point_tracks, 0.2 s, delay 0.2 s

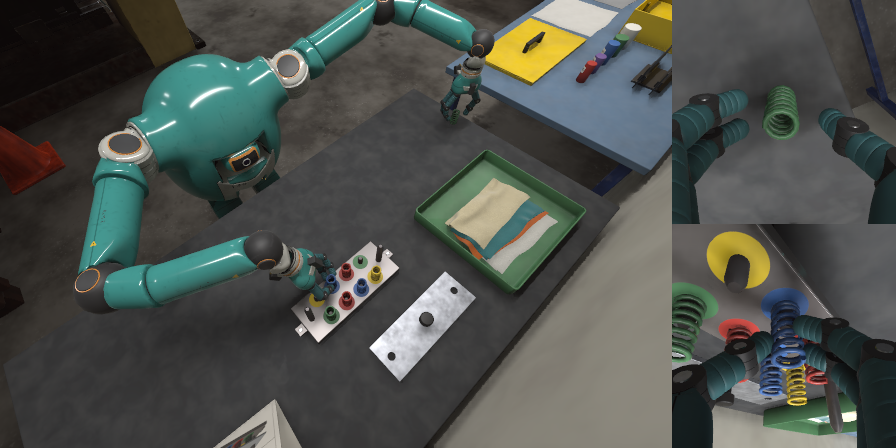R -17 140 751, 50 39 77, -12 -85 51, 15, tips 0 -16 145, 12 14 146, -12 19 146. L 418 -384 1063, 6 52 86, 98 -18 4, 50, tips 0 34 145, 12 -33 147, -12 -33 146. Base. Camera 777, -5 -51 -86
0: (299.0, 266.3, 0.658)
1: (328.7, 287.2, 0.742)
2: (327.1, 273.5, 0.760)
3: (0.000, -0.016, 0.145)
4: (0.012, 0.014, 0.146)
5: (-0.012, 0.019, 0.146)
10: (466.6, 80.4, 0.960)
11: (465.5, 110.3, 1.064)
12: (446.1, 113.7, 1.061)
13: (0.000, 0.034, 0.145)
14: (0.012, -0.033, 0.147)
15: (-0.012, -0.033, 0.146)
base: (0.000, 0.000, 0.000)

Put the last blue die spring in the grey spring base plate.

0: (299.0, 266.2, 0.658)
1: (328.7, 287.1, 0.741)
2: (327.1, 273.5, 0.759)
3: (0.000, -0.017, 0.145)
4: (0.012, 0.015, 0.146)
5: (-0.012, 0.020, 0.146)
10: (466.6, 80.3, 0.960)
11: (464.2, 110.5, 1.064)
12: (447.5, 113.3, 1.061)
13: (0.000, 0.029, 0.145)
14: (0.012, -0.028, 0.147)
15: (-0.012, -0.028, 0.146)
